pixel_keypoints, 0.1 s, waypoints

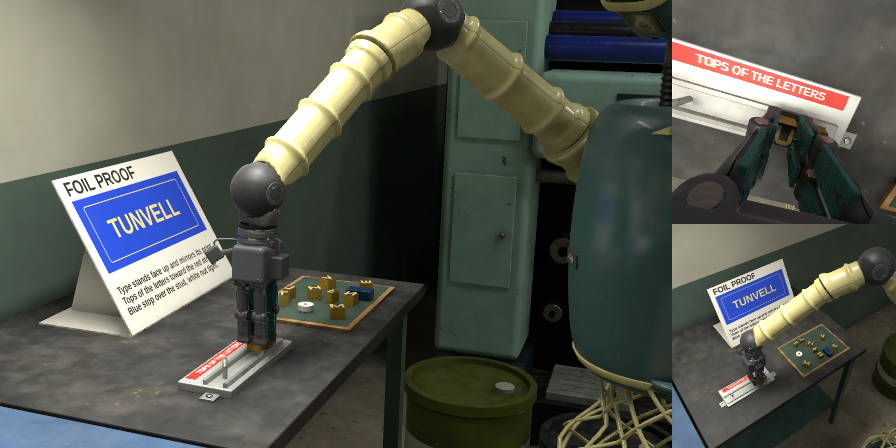R -128 172 1431, -3 98 21, 34 -19 92, 20. Base. Camera 536, 2 -98 -22

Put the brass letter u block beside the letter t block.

R421552501416662504425654497 B500500500
